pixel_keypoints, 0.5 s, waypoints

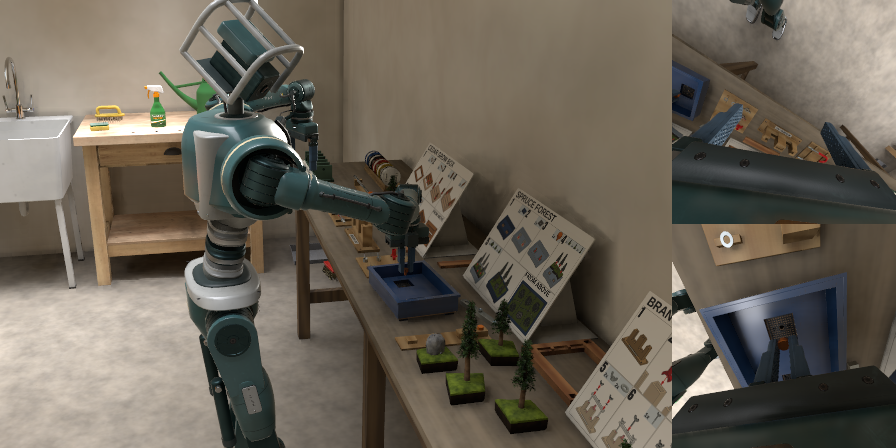R 193 120 2058, 0 94 34, 96 -9 26, 15. L -100 -183 2190, 0 94 34, -55 -28 79, 110. Base. Camera 877, 0 -94 -34

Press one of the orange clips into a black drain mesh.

R569507503564567504571566502 L465346500 B500500500
